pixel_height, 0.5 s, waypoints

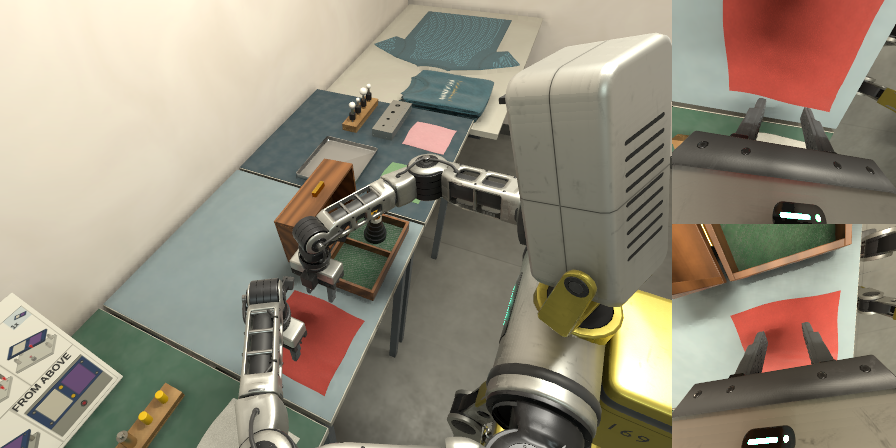R -89 821 544, 0 100 0, 88 0 -47, 49. L -165 822 402, 0 100 0, 88 0 -47, 50. Base. Camera 910, -5 73 68, 100 6 0

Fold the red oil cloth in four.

R324307014500500501500 L289363013500500500500
